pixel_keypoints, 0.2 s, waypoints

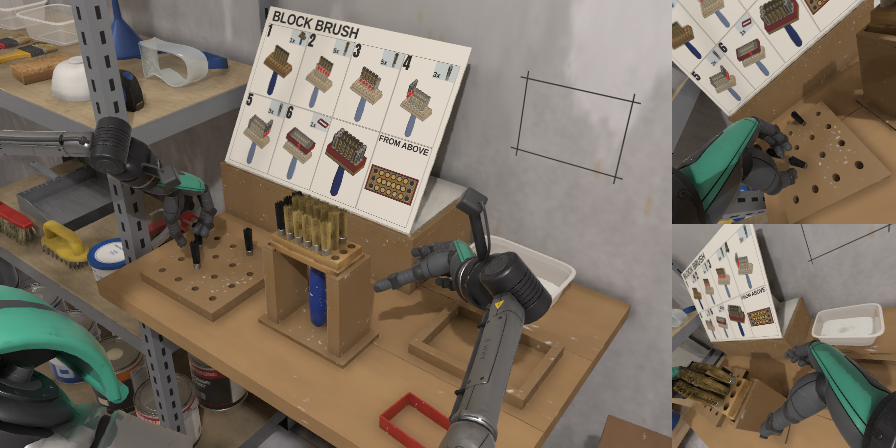R 92 63 930, -79 20 59, 52 -30 80, 96, tips 15 -12 123, 21 106 124, 4 106 125, -12 107 122, -28 104 102. L -240 16 1121, 1 85 52, -63 41 -66, 26, tips 15 -26 125, 24 -67 125, 6 -67 125, -10 -40 66, -22 -39 60. Base. Camera 692, -1 -85 -53

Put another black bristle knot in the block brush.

R644544500t500500500i500500500m500500500r500500500l500500500 L347428507347531508366515505t499499500i500500500m500500500r500500499l500500500 B500500500
